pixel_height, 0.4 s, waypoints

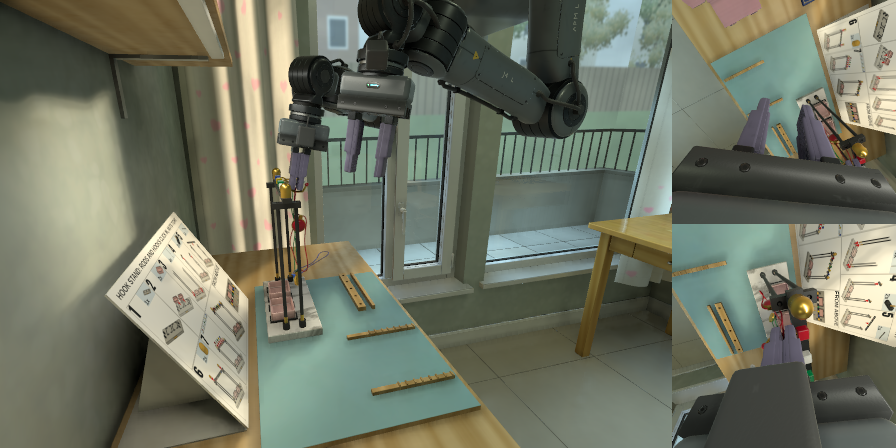R -85 126 694, -19 98 -5, -95 -20 -23, 4. L 42 68 501, -15 99 -4, -92 -13 36, 34. Base. Camera 472, -1 30 96, 100 2 0

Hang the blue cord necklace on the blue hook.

R295182346501500501505 L364165404500500500500 B500500500
